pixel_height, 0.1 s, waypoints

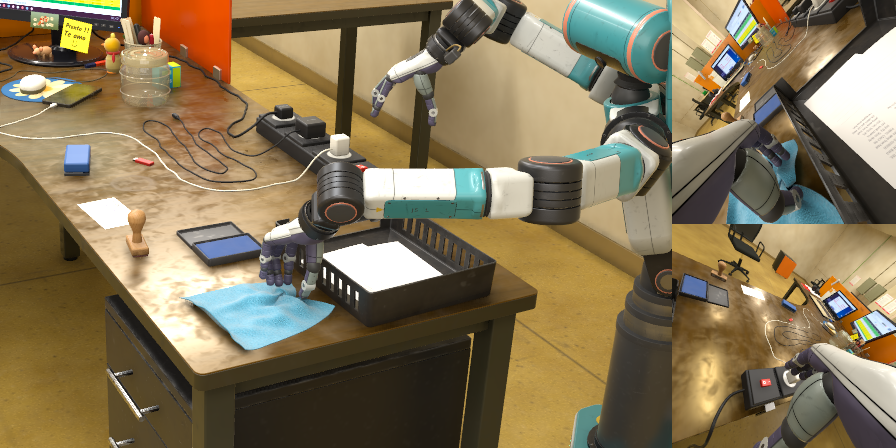R 168 687 2068, 0 100 0, -96 0 26, 93, tips 15 -10 122, 21 103 119, 4 105 123, -13 105 119, -28 101 98. L -22 828 1609, -7 100 -7, 59 -2 -81, 38, tips 15 -21 122, 21 -74 123, 4 -74 123, -12 -75 120, -27 -76 107. Camera 858, 2 41 91, 100 -5 0

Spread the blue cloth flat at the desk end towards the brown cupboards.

R402114170500500500500 L293290016500500500500t500499500i500500500m500500500r500500500l500500501
